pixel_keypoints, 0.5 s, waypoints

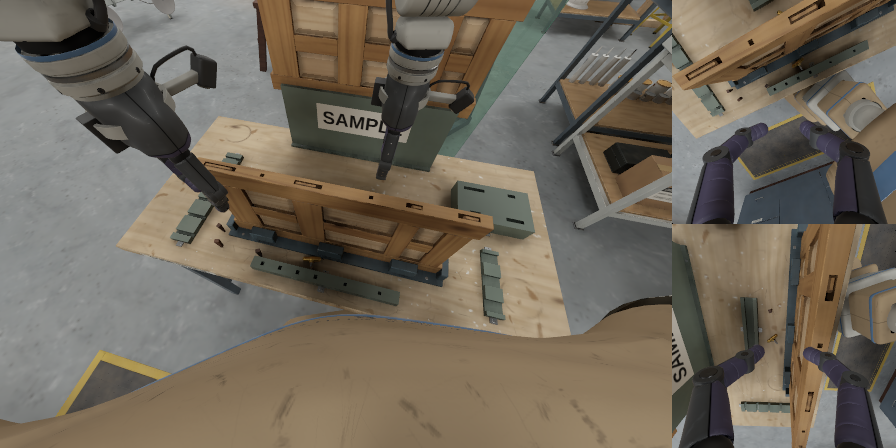R 87 -116 405, -3 48 88, -24 85 -47, 45, tips 0 -31 146, 0 30 146. L -175 -42 305, 3 48 88, 80 52 -31, 37, tips 0 27 146, 0 -26 146. Base. Camera 609, 0 -48 -87

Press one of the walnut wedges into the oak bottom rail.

R567303503550381505544422499t500499500i500501500 L300328506385467501358434506i500500500 B452554413
